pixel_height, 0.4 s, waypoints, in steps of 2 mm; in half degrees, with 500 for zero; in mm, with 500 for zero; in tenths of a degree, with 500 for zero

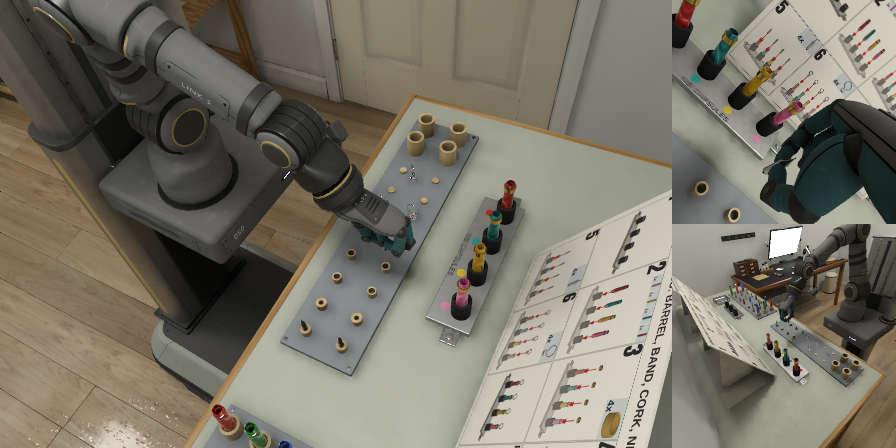R -10 678 448, -1 100 0, 88 1 -48, 0, tips 15 30 90, 16 44 92, 5 37 56. Base. Camera 1636, -9 80 59, 99 12 0

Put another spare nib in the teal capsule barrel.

R460215489500500499501t501504499i501497498m500500500 B500500500
